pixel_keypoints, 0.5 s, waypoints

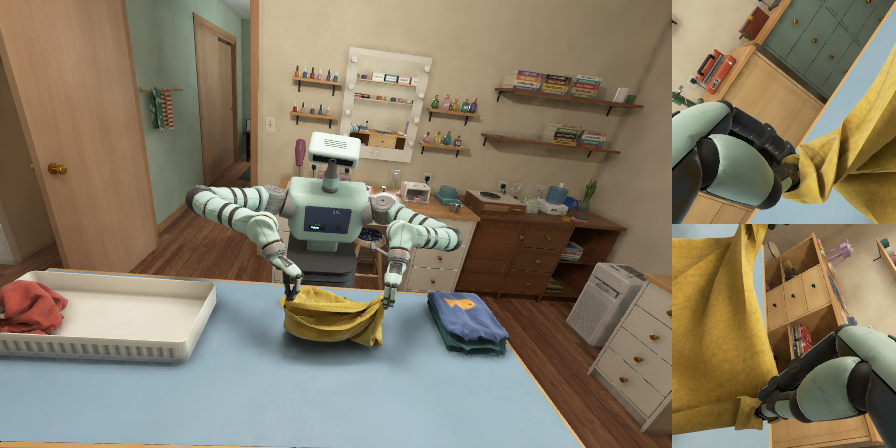R -123 196 810, -8 99 13, 87 13 -47, 0, tips 13 34 106, 20 40 105, 6 41 107. L 144 219 839, -10 96 24, 18 -22 96, 0, tips 15 -42 100, 19 -50 106, 4 -41 103. Base. Camera 1514, 11 -91 -41

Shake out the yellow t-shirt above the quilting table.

R454586468448651471454654471t502524490i497489495m498491495 L558600471552657472552663471t503474482i497529484m500507495
